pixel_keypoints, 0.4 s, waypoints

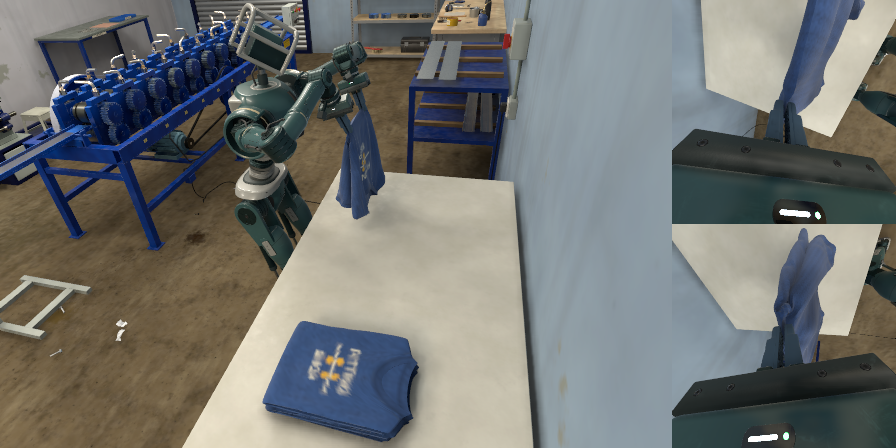R 43 -330 1511, 44 62 65, -88 18 43, 4. L 103 -445 1668, 37 85 39, -88 18 44, 4. Base. Camera 1817, -7 -81 -58

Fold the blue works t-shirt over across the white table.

R496316500513356501509358498 L515281500524327498527326501 B500500500
